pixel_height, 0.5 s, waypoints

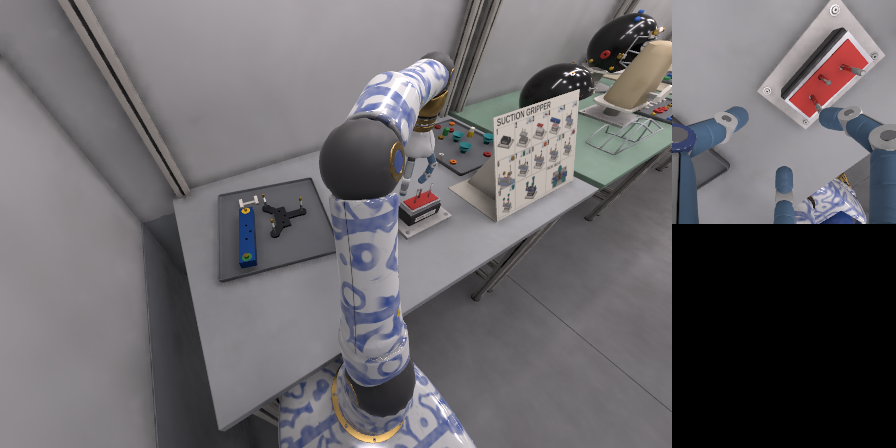R 185 405 535, 0 100 0, 66 0 -76, 71, tips 0 -44 147, 37 22 146, -38 22 147. Base. Head -30 47. Camera 554, 0 73 68, 100 0 0

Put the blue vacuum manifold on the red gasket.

R332189140499438500501t500499500i500500500m500500500 B500500500
